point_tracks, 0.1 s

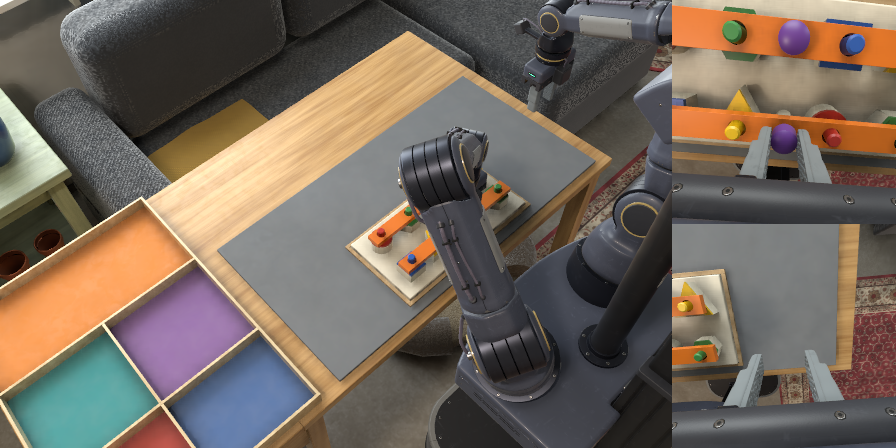R 448 -272 1432, 7 58 81, 75 -56 34, 42. L 259 -14 1404, 8 58 81, 75 -57 34, 25. Base. Camera 1233, -7 -58 -81
0: (550.1, 55.4, 1.335)
1: (530.3, 105.9, 1.421)
2: (548.5, 91.8, 1.442)
10: (460.2, 181.2, 1.307)
11: (463.0, 210.7, 1.412)
12: (448.6, 222.6, 1.396)
base: (0.000, 0.000, 0.000)

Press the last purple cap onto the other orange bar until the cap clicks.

0: (550.0, 55.5, 1.335)
1: (530.2, 105.9, 1.421)
2: (548.5, 91.8, 1.442)
10: (460.0, 182.2, 1.309)
11: (461.2, 212.9, 1.412)
12: (450.1, 222.1, 1.400)
